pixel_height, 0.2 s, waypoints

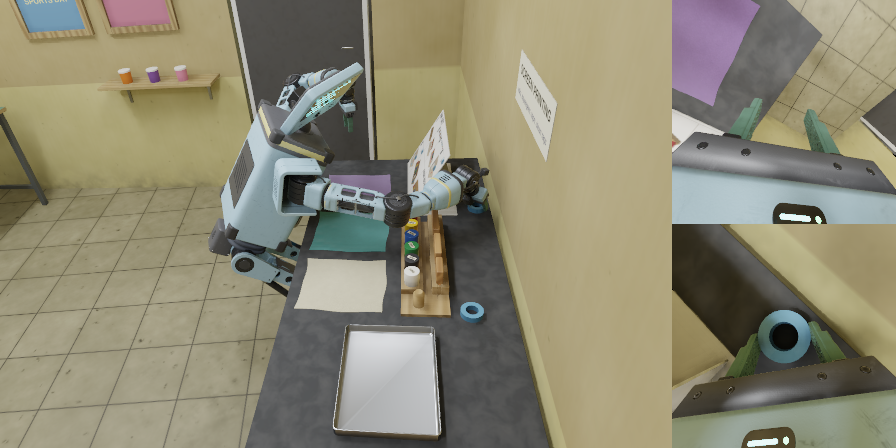R 461 1091 1598, 33 86 39, 76 0 -65, 67. L -22 929 2069, 0 100 0, -26 0 97, 60. Base. Camera 1112, -5 58 81, 100 9 0

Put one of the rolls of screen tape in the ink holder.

R476202031500500500490 L348126183 B500500500
